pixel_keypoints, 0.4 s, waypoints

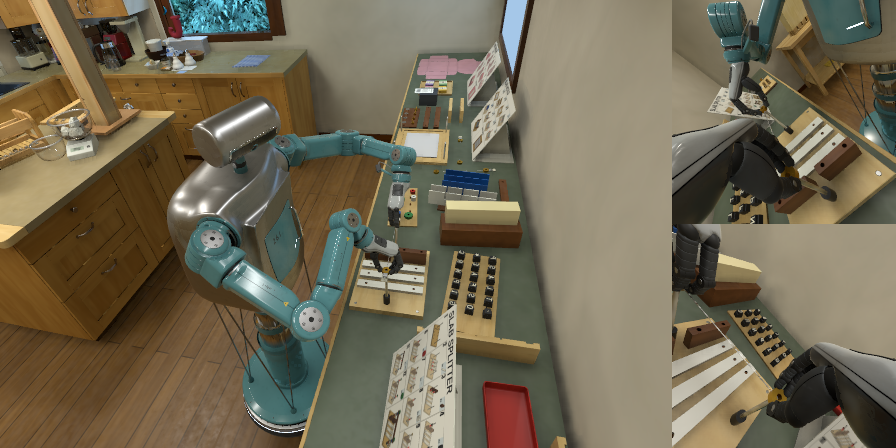R 152 134 1165, 11 77 63, 99 -2 -15, 17, tips 15 29 125, 21 62 125, 4 61 125. L 203 -10 1332, 10 77 63, 24 -63 74, 16, tips 15 -29 125, 21 -59 125, 5 -61 125. Base. Camera 1893, -9 -77 -63

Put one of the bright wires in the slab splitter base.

R548523504545566503553566505t502522492i499487495m501492496 L557455504558494499557500507t499479493i499511496m500509496 B500501500
